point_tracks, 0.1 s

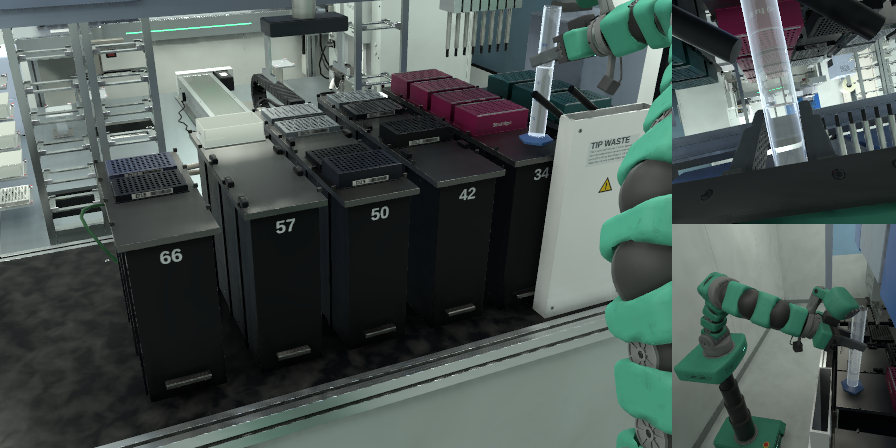R 384 -304 1241, -50 7 86, -83 26 -50, 30. Camera 1697, -1 -89 -45
0: (597.7, 37.7, 1.137)
1: (552.3, 56.0, 1.253)
2: (534.1, 59.8, 1.228)

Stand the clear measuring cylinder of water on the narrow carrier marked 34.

0: (597.4, 37.8, 1.137)
1: (550.2, 56.5, 1.251)
2: (535.6, 59.6, 1.231)
